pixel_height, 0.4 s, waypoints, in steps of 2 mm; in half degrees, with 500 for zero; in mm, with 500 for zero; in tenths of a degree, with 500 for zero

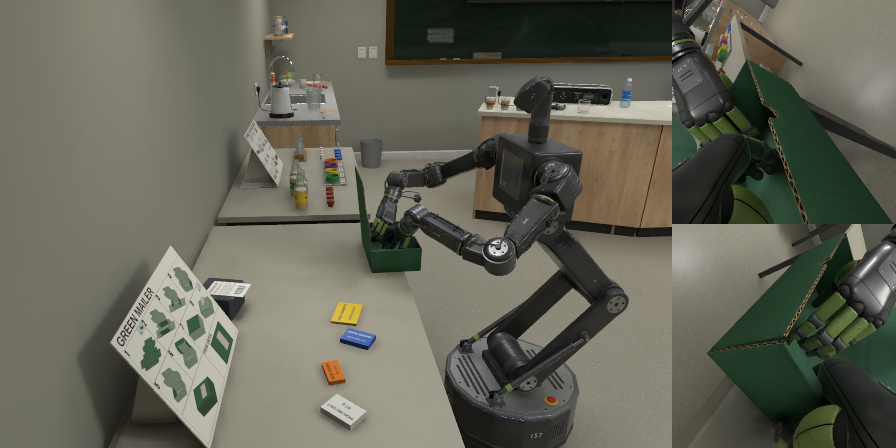R 153 787 1809, -46 88 11, 2 13 -99, 4, tips 17 48 121, 21 67 125, 4 68 125, -12 67 122, -27 72 109. L 193 794 1653, -33 94 0, 8 3 -100, 89, tips 11 5 124, 19 -100 125, 4 -98 125, -13 -99 122, -27 -97 106. Base. Camera 1610, 0 38 93, 100 1 0

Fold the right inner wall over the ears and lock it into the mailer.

R375232414508506508496t504524485i499483495m500490496r500494498l500498500 L393258401500501498497t505498501i502503501m500500500r500500500l500499499 B500500500
